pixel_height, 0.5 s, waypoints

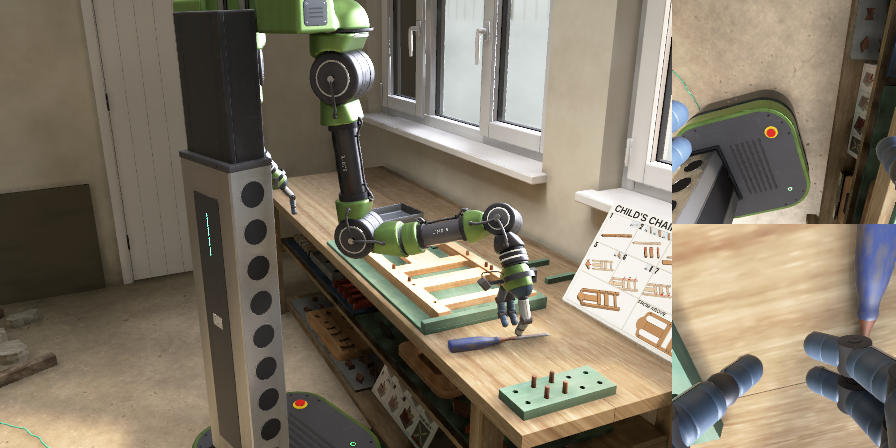R 376 684 1276, 4 100 8, -23 -7 97, 24, tips 0 -21 145, 12 20 147, -12 20 147. L -229 659 2079, -1 100 0, 95 1 31, 111, tips 0 65 146, 12 -63 147, -12 -63 147. Base. Camera 774, -1 32 95, 100 3 0

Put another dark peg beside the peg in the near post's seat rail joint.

R529358069502533501499t500500500i500501500m500500500 L275212115t500500500i500500500m500500500 B500500500
